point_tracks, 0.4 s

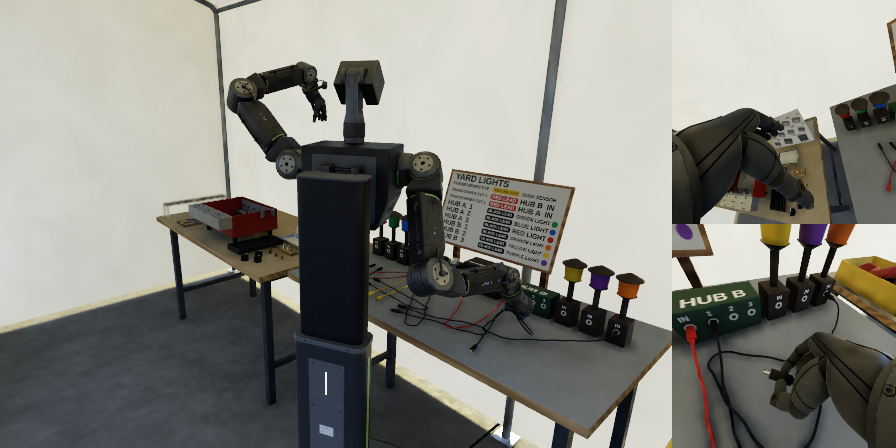R 578 288 1455, -8 68 73, 96 25 -13, 3, tips 14 27 90, 15 47 92, 5 38 53, -8 36 47, -18 35 43. L -66 -420 1809, 0 96 28, -38 26 -89, 81, tips 13 10 103, 18 -89 104, 3 -90 105, -11 -90 102, -24 -88 86. Base. Camera 1570, 0 -96 -28
0: (528.4, 291.3, 1.367)
1: (510.1, 311.3, 1.456)
2: (517.4, 313.2, 1.453)
3: (0.014, 0.027, 0.090)
4: (0.015, 0.047, 0.092)
5: (0.005, 0.038, 0.053)
6: (-0.008, 0.036, 0.047)
7: (-0.018, 0.035, 0.043)
10: (318.1, 87.3, 1.775)
11: (313.2, 119.2, 1.764)
12: (323.5, 117.8, 1.854)
13: (0.013, 0.010, 0.103)
14: (0.018, -0.089, 0.104)
15: (0.003, -0.090, 0.105)
16: (-0.011, -0.090, 0.102)
17: (-0.024, -0.088, 0.086)
base: (0.000, 0.000, 0.000)

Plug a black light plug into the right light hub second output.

0: (526.7, 290.1, 1.382)
1: (511.3, 309.4, 1.474)
2: (517.5, 312.0, 1.468)
3: (0.015, 0.032, 0.088)
4: (0.016, 0.042, 0.089)
6: (-0.009, 0.036, 0.047)
10: (318.1, 87.3, 1.775)
11: (313.2, 119.2, 1.764)
12: (323.5, 117.9, 1.854)
